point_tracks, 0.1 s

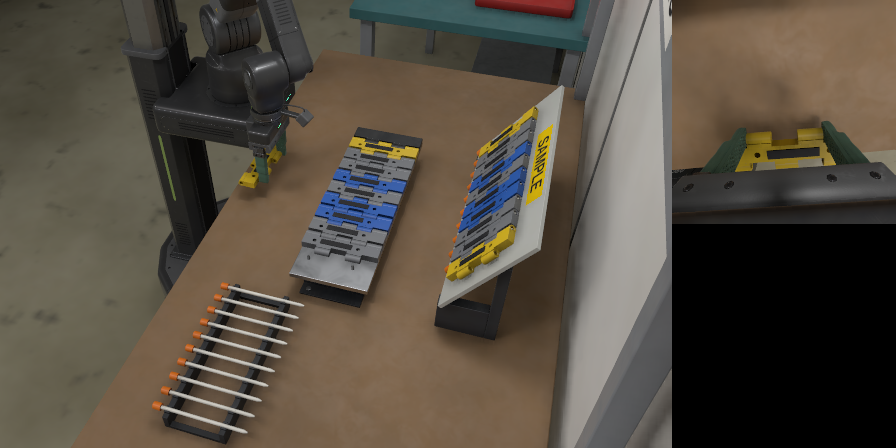R -138 -133 1490, 2 71 70, -32 67 -67, 88. Base. Camera 1009, -1 -71 -70
0: (267.1, 116.9, 1.406)
1: (281.2, 147.4, 1.527)
2: (262.0, 177.7, 1.454)
base: (0.000, 0.000, 0.000)

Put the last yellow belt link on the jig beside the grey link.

0: (273.9, 119.3, 1.352)
1: (289.8, 153.2, 1.466)
2: (265.6, 179.3, 1.406)
